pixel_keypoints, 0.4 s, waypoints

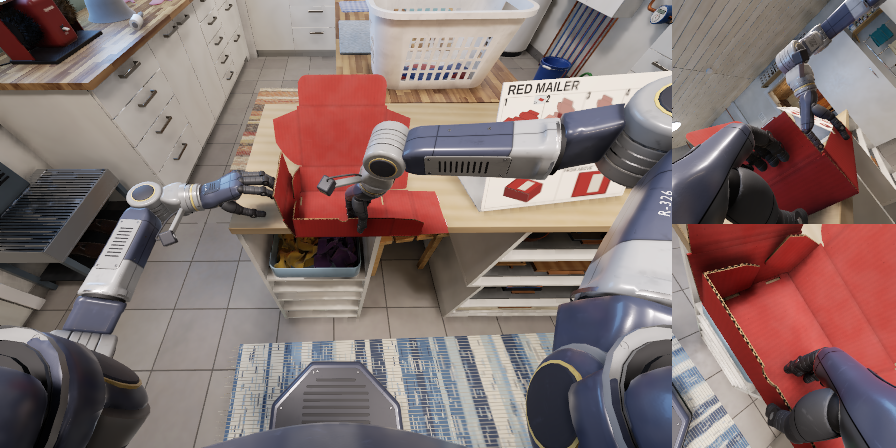R 61 5 595, 16 81 56, -35 -48 80, 51, tips 22 41 123, 21 104 125, 4 110 125, -12 107 121, -28 104 102. L -161 -45 588, 75 25 61, -63 55 55, 57, tips 15 -13 125, 21 -83 126, 4 -86 125, -13 -87 121, -27 -87 110. Base. Head 0 54. Camera 1425, 0 -58 -81

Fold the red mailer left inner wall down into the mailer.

R518436518530513519520497500t500515494i500501500m501496502r500500500l500500500 L393428496436475496454443482t500506500i500494500m500500500r500500500l500498499 B500500500
